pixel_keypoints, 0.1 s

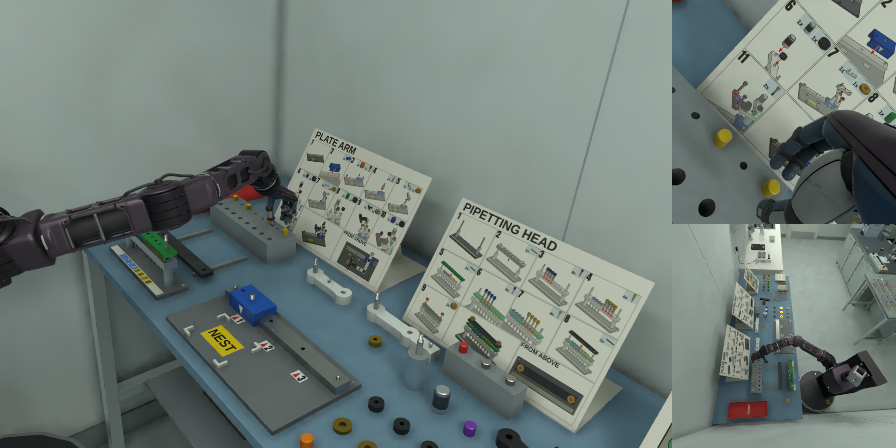R -144 -11 1536, -8 89 45, 68 -28 68, 25, tips 13 21 105, 20 58 105, 5 58 105, -8 34 55, -18 33 50. Base. Camera 800, 7 -89 -45

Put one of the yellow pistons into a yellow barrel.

R451438509442508508457498511t500500500r500500500l500500500 B500500500
